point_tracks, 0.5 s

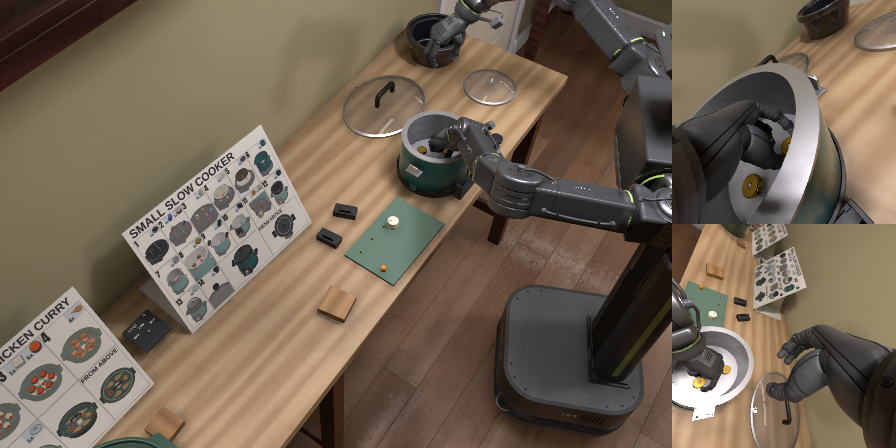R 264 -404 1655, 1 61 80, -95 26 -19, 35, tips 13 15 104, 20 63 105, 5 63 105, -8 34 55, -18 33 50. L 300 -196 1815, 16 51 85, 62 62 -49, 7, tips -4 -26 104, 28 -53 105, 5 -37 59, -8 -34 53, -18 -34 47. Base. Camera 1399, 0 -60 -80
0: (447.9, 17.5, 1.559)
1: (452.3, 56.5, 1.660)
2: (431.7, 61.4, 1.650)
3: (0.013, 0.015, 0.104)
4: (0.020, 0.063, 0.105)
5: (0.005, 0.063, 0.105)
6: (-0.008, 0.034, 0.055)
7: (-0.018, 0.033, 0.050)
10: (444.8, 122.4, 1.713)
11: (449.4, 153.3, 1.809)
12: (442.5, 147.7, 1.822)
13: (-0.004, -0.026, 0.104)
14: (0.028, -0.053, 0.105)
15: (0.005, -0.037, 0.059)
16: (-0.008, -0.034, 0.053)
17: (-0.018, -0.034, 0.047)
base: (0.000, 0.000, 0.000)

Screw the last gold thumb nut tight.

0: (448.0, 17.5, 1.559)
1: (452.5, 56.4, 1.660)
2: (431.7, 61.3, 1.650)
6: (-0.009, 0.034, 0.055)
10: (444.9, 122.4, 1.713)
11: (449.9, 153.5, 1.808)
12: (442.3, 147.4, 1.822)
13: (0.014, -0.026, 0.102)
14: (0.014, -0.052, 0.104)
17: (-0.018, -0.034, 0.046)
